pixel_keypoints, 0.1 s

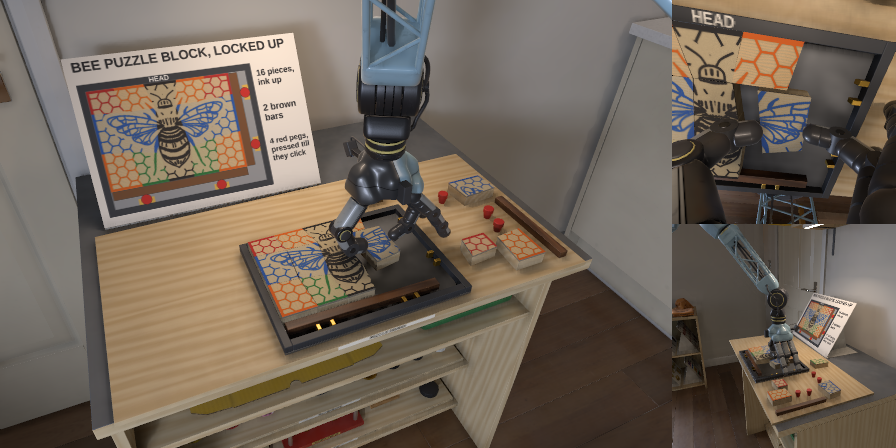R 71 31 858, 0 78 62, 88 -30 38, 42, tips 0 -35 158, 30 113 166, 0 30 160, -30 113 166. Camera 591, 1 -79 -62

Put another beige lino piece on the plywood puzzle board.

R545434497529530501553517494t500507497i500497502m500488495r500497502
